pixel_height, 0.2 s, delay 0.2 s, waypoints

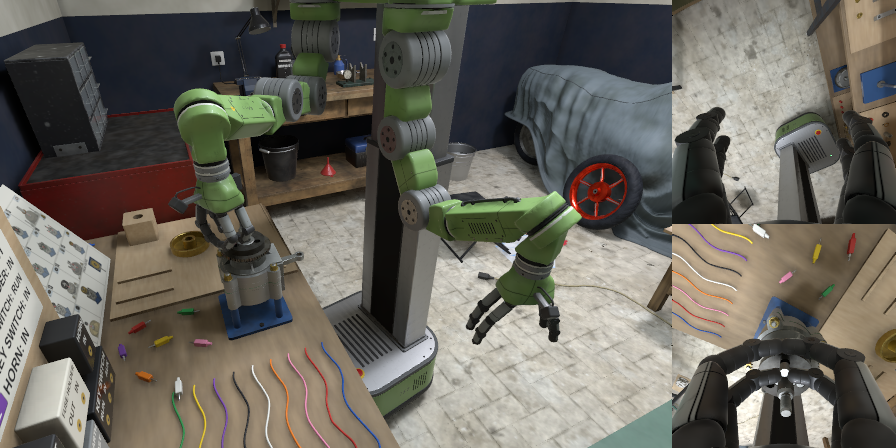R -221 434 635, 0 100 1, -79 0 62, 0, tips 19 -7 130, 18 4 130, -18 11 131, -18 -11 131. L 340 576 535, 0 100 0, -100 0 -3, 126, tips 18 74 147, 18 -74 147, -18 -74 147, -18 74 147. Base. Camera 645, 0 52 85, 100 1 0

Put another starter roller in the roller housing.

R227244209499500500500t500507495i500489493m500487492r500513492 L510329070501500500500 B500500500
